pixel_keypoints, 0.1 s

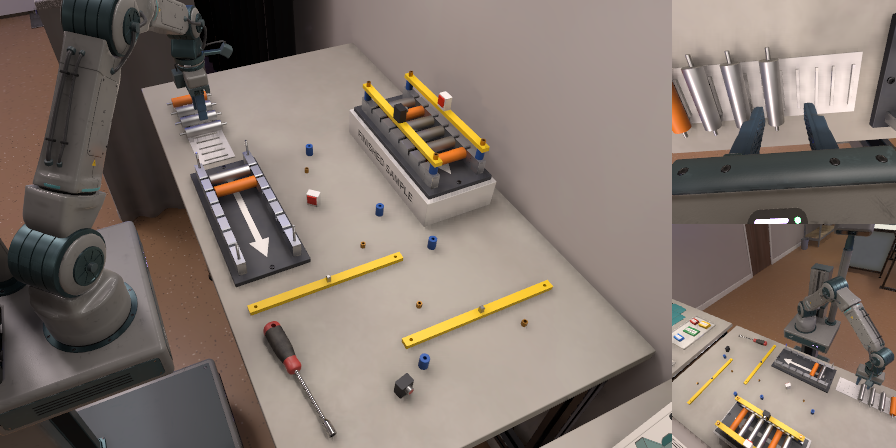R -336 -283 1324, -1 70 72, 42 65 -63, 42. Base. Camera 843, 1 -69 -72

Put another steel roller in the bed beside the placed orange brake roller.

R355269514361323513367342514 B500500500
